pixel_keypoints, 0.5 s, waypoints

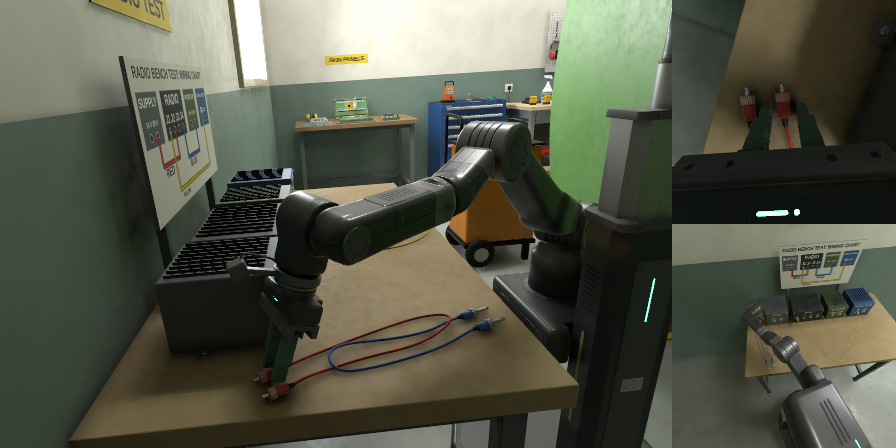R -90 211 614, -24 96 16, -48 -26 84, 28. Base. Camera 414, -6 -94 -33

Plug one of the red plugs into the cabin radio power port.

R458599502442716521437705483 B500500500
